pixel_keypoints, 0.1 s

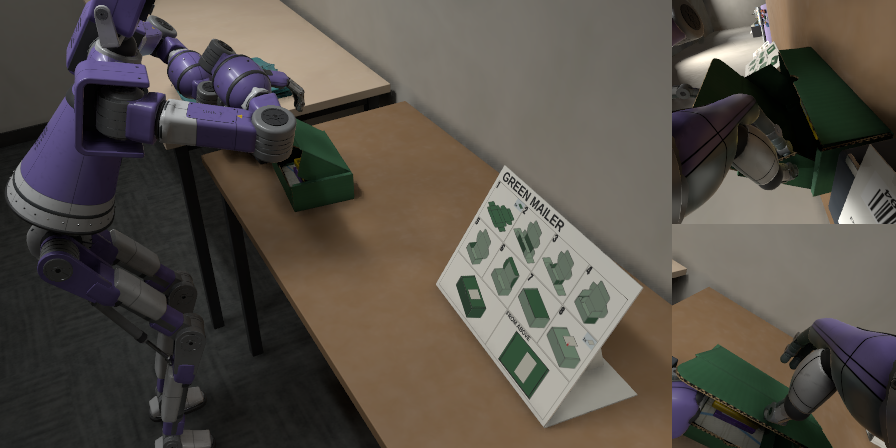R -133 -288 1853, 26 75 60, 92 -39 9, 59, tips 15 10 125, 21 84 125, 4 83 125, -12 84 121. L -142 -252 2001, 88 16 44, -33 -44 83, 0, tips 16 -30 124, 22 -44 123, 3 -46 124, -13 -47 122. Base. Camera 1818, -7 -82 -57

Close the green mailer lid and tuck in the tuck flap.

R431266500431338500462318500t501499500i500500500m500500500r500500500 L406345502445357503448363500t500501500i500497500m500498500r500499500 B500500500
